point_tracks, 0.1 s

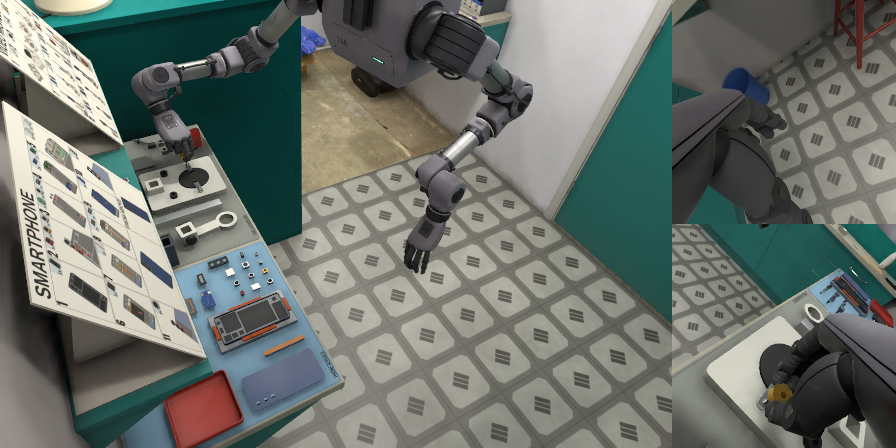R -458 -213 1445, -5 68 73, 68 55 -47, 16, tips 15 30 124, 22 60 125, 5 62 125, -12 43 55, -28 40 51. L 249 74 1356, 26 53 81, 74 -64 18, 96, tips 15 12 123, 26 -105 124, 5 -106 125, -16 -106 122, -40 -102 103. Base. Camera 1857, 5 -68 -73
0: (176.3, 119.6, 1.357)
1: (181.0, 150.0, 1.453)
2: (187.4, 155.7, 1.436)
3: (0.015, 0.030, 0.124)
4: (0.022, 0.060, 0.125)
5: (0.005, 0.062, 0.125)
6: (-0.012, 0.043, 0.055)
7: (-0.028, 0.040, 0.051)
10: (417.2, 226.8, 1.259)
11: (436.8, 235.7, 1.366)
12: (407.9, 262.3, 1.345)
13: (0.015, 0.012, 0.123)
14: (0.026, -0.105, 0.124)
15: (0.005, -0.106, 0.125)
16: (-0.016, -0.106, 0.122)
17: (-0.040, -0.102, 0.103)
base: (0.000, 0.000, 0.000)

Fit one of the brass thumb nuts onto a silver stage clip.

0: (177.4, 122.0, 1.362)
1: (183.2, 153.2, 1.455)
2: (187.0, 156.6, 1.445)
3: (0.017, 0.050, 0.118)
4: (0.021, 0.051, 0.122)
5: (0.005, 0.051, 0.121)
7: (-0.027, 0.040, 0.050)
10: (417.2, 226.8, 1.259)
11: (436.7, 235.7, 1.366)
12: (407.8, 262.3, 1.345)
